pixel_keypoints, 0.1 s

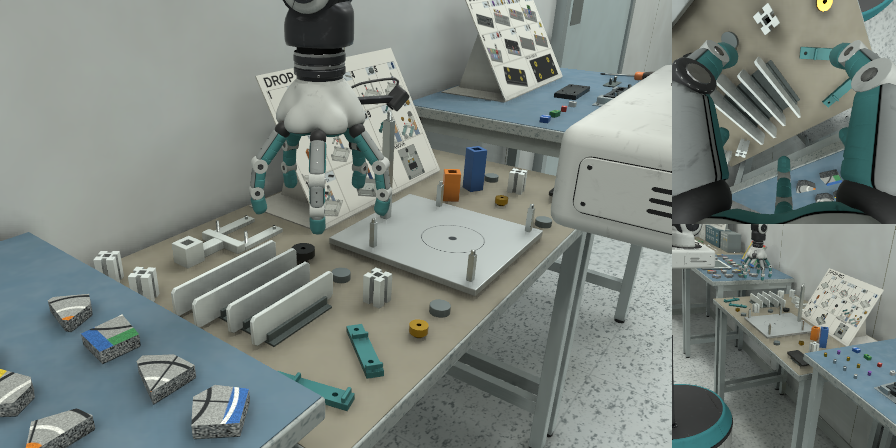R -18 -35 748, 0 91 42, -62 33 -71, 139, tips 0 -78 147, 73 -24 147, 46 63 147, -46 63 147, -73 -24 147. Base. Camera 471, 0 -91 -42

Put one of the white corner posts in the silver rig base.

R510352543541461530475512552t500506500i490503500m494491500r506491500l510503500 B500500500
